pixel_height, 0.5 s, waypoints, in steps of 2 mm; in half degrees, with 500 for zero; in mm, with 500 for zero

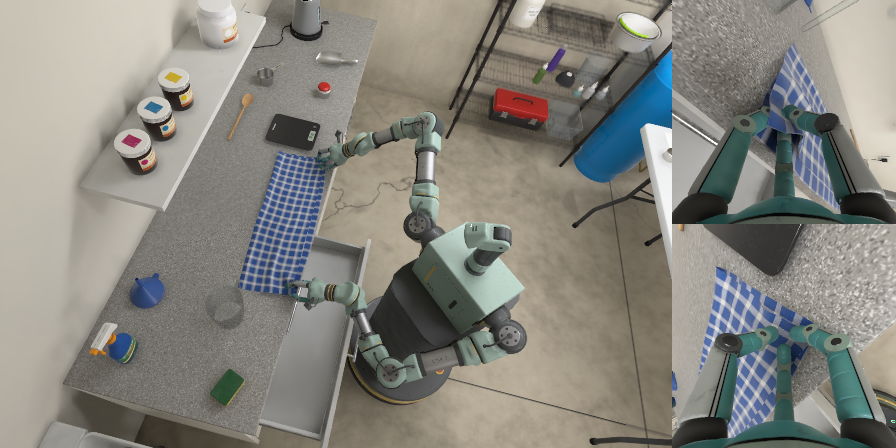R 84 1417 1139, -65 74 17, 72 67 -19, 16, tips 0 -16 147, 14 8 146, -14 8 147. L -20 1416 552, -89 39 24, -37 -92 10, 0, tips 0 7 147, 2 -3 145, -7 -4 148. Camera 2348, 9 86 50, 99 -10 0

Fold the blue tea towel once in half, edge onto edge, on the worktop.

R320161465500500500501i500500500m500499500 L290287465502500507544t500470479i470520470m537521465
